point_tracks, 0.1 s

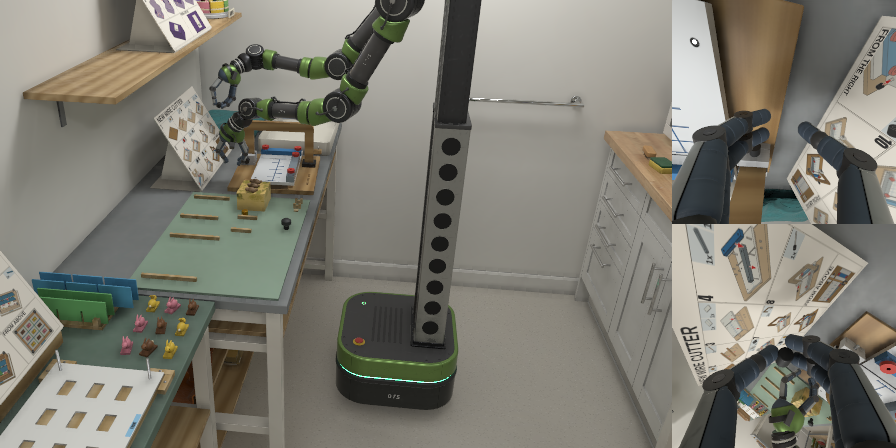R -453 -468 2442, -38 92 5, 75 28 60, 9, tips 0 -14 145, 12 10 146, -12 14 147. L -379 -236 2318, -9 74 66, -100 -5 -7, 30, tips 0 24 145, 12 -23 147, -12 -23 147. Base. Camera 949, 3 -89 -46
0: (229.5, 73.1, 2.436)
1: (214.6, 100.6, 2.434)
2: (221.1, 103.5, 2.451)
3: (0.000, -0.014, 0.145)
4: (0.012, 0.010, 0.146)
5: (-0.012, 0.014, 0.147)
10: (231.1, 131.3, 2.238)
11: (224.9, 158.3, 2.316)
12: (238.7, 159.1, 2.319)
13: (0.000, 0.024, 0.145)
14: (0.012, -0.023, 0.147)
15: (-0.012, -0.023, 0.147)
base: (0.000, 0.000, 0.000)

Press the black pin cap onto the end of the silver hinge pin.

0: (229.5, 73.1, 2.436)
1: (215.6, 101.0, 2.436)
2: (220.2, 103.1, 2.448)
3: (0.000, -0.012, 0.145)
5: (-0.012, 0.009, 0.146)
10: (236.0, 135.4, 2.283)
11: (230.0, 161.0, 2.364)
12: (243.3, 162.4, 2.365)
13: (0.000, 0.025, 0.145)
